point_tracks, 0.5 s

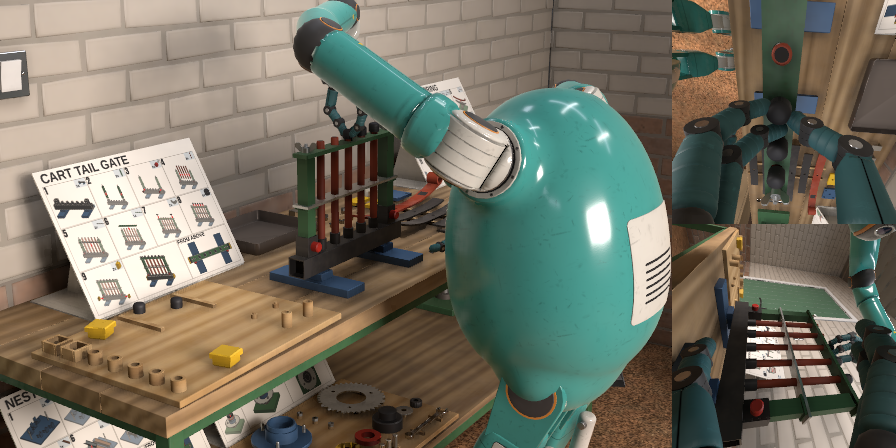R 235 -16 2076, -75 -3 -66, 28 -92 -28, 126, tips 0 -75 146, 12 74 147, -12 74 147. L 25 -196 2005, 6 96 26, -82 -10 57, 5, tips 0 11 144, 12 -20 146, -12 -3 145. Base. Camera 1523, -1 -96 -28
0: (481.8, 217.3, 2.154)
1: (434.6, 246.9, 2.096)
2: (455.7, 183.8, 2.055)
3: (0.000, -0.075, 0.146)
4: (0.012, 0.074, 0.147)
5: (-0.012, 0.074, 0.147)
10: (343.7, 69.6, 1.974)
11: (342.0, 127.8, 2.012)
12: (352.1, 128.4, 1.998)
13: (0.000, 0.011, 0.144)
14: (0.012, -0.020, 0.146)
15: (-0.012, -0.003, 0.145)
base: (0.000, 0.000, 0.000)

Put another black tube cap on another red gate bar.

0: (481.7, 217.3, 2.155)
1: (434.5, 246.9, 2.096)
2: (455.6, 183.8, 2.055)
10: (343.4, 73.0, 1.975)
11: (342.8, 131.1, 2.012)
12: (350.8, 131.6, 2.000)
13: (0.000, -0.003, 0.138)
14: (0.012, 0.002, 0.137)
15: (-0.012, -0.002, 0.145)
